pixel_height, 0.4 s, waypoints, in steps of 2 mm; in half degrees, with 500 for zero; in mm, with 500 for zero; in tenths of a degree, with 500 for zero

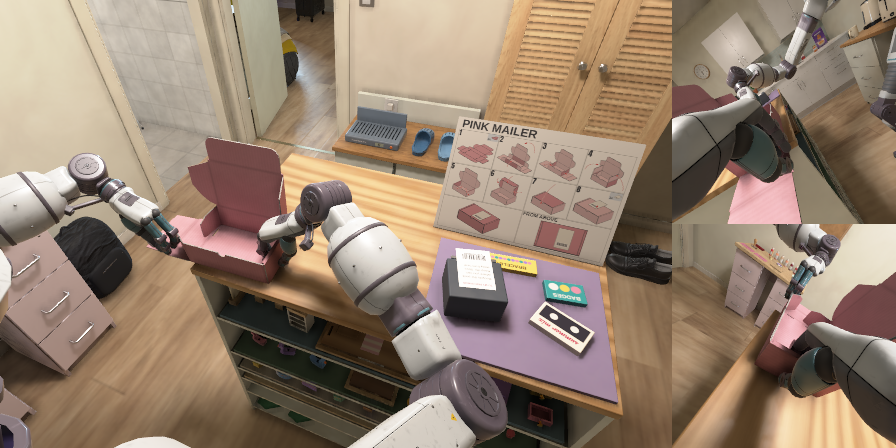R -155 735 653, -3 100 1, -92 -3 38, 4, tips 21 60 150, 30 83 153, 6 85 153. L -464 720 699, 34 93 -14, -85 37 38, 10, tips 22 -43 153, 29 -73 154, 6 -73 154. Base. Camera 1649, -2 68 73, 100 3 0

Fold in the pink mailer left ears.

R282264451499500499497t503517492i500487497m500496499 L174241464500500500501t500500500i500499500m499500500 B500500500
